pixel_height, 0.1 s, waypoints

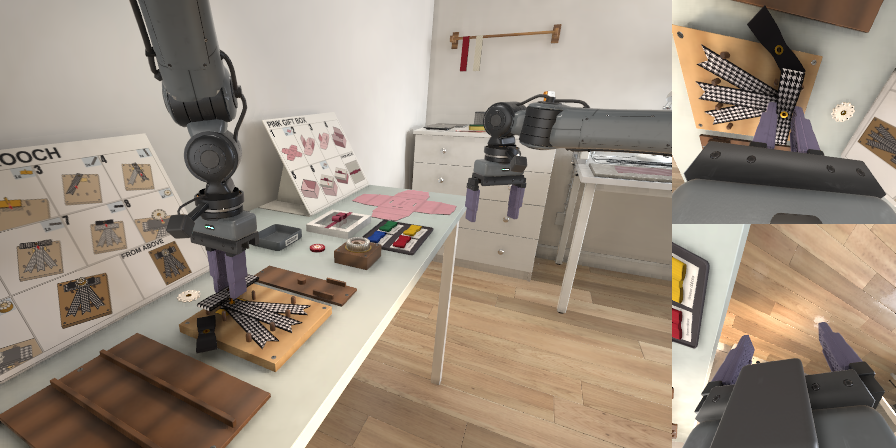R 354 270 796, 0 100 0, 98 0 18, 94. L -172 292 518, 0 100 0, -88 0 48, 23. Base. Camera 344, 0 34 94, 100 1 0

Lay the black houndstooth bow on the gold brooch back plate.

L229286050500501500494 B500500500
